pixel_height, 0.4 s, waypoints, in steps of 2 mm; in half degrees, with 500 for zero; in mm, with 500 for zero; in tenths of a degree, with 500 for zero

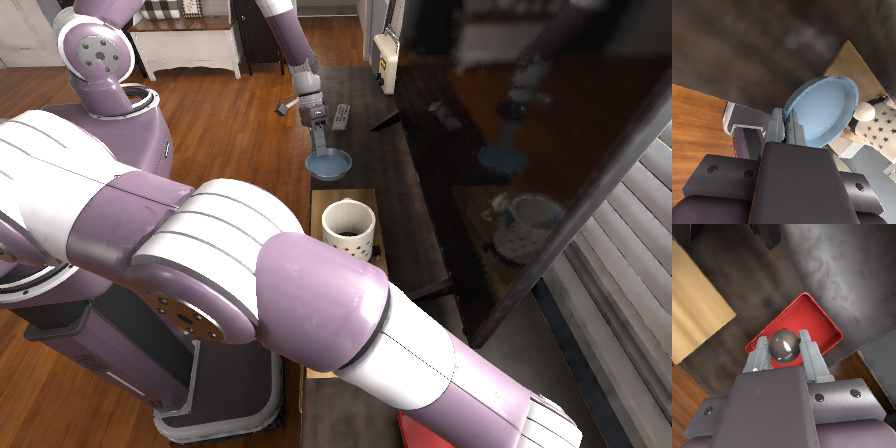R 175 524 107, 12 95 27, 91 0 -42, 39. L -49 541 765, 17 91 -38, 38 -41 -83, 7. Base. Camera 1540, -1 74 67, 100 1 0

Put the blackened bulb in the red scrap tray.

R461418494500500500497 L319150500500500500498 B500500500
